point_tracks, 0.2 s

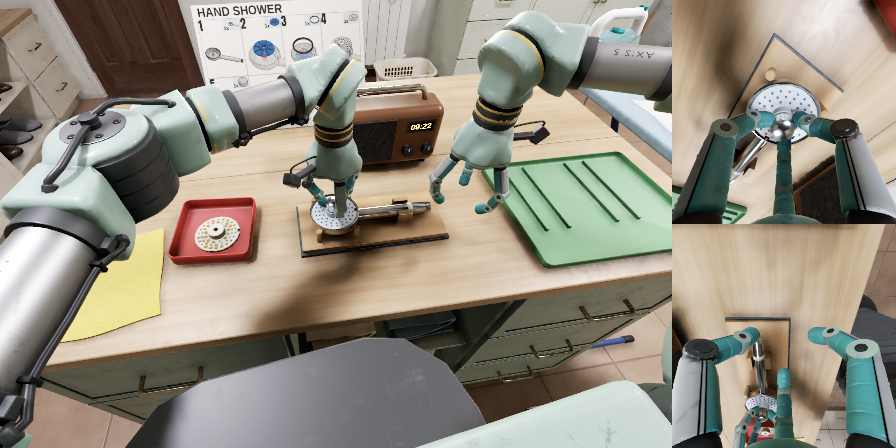R 225 -54 583, 0 64 77, -36 72 -60, 63, tips 0 -39 146, 34 20 146, -34 20 147. L -4 -41 627, 0 64 77, -96 -21 17, 24, tips 0 19 146, 17 -11 146, -17 -10 147. Base. Head -15 50. Camera 533, 0 -64 -77
0: (484.7, 136.0, 0.491)
1: (463.8, 178.2, 0.608)
2: (458.0, 208.8, 0.558)
3: (0.000, -0.039, 0.146)
4: (0.034, 0.020, 0.146)
5: (-0.034, 0.020, 0.147)
10: (332.7, 151.3, 0.535)
11: (322.0, 199.6, 0.631)
12: (344.0, 204.1, 0.623)
13: (0.000, 0.019, 0.146)
14: (0.017, -0.011, 0.146)
15: (-0.017, -0.010, 0.147)
base: (0.000, 0.000, 0.000)
head: (-0.262, 0.871)

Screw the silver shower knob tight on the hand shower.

0: (484.8, 136.0, 0.491)
1: (463.8, 178.2, 0.608)
2: (458.0, 208.9, 0.558)
3: (0.000, -0.040, 0.147)
4: (0.034, 0.019, 0.147)
5: (-0.034, 0.020, 0.146)
10: (332.5, 151.7, 0.535)
11: (328.5, 197.8, 0.634)
12: (337.3, 206.5, 0.620)
13: (0.000, 0.007, 0.141)
14: (0.004, -0.002, 0.139)
15: (-0.002, -0.001, 0.139)
head: (-0.260, 0.871)
